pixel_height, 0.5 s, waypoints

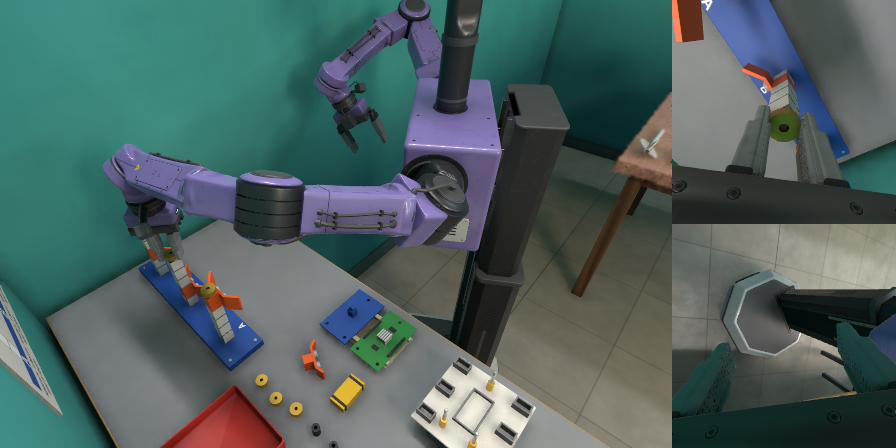R 66 566 1037, 48 87 -10, 81 -48 -35, 94. L -390 575 612, 0 100 -1, -100 0 -8, 27. Base. Camera 758, -4 64 77, 100 6 0

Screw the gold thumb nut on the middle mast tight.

R368142192500500500500 L169251183500495500519
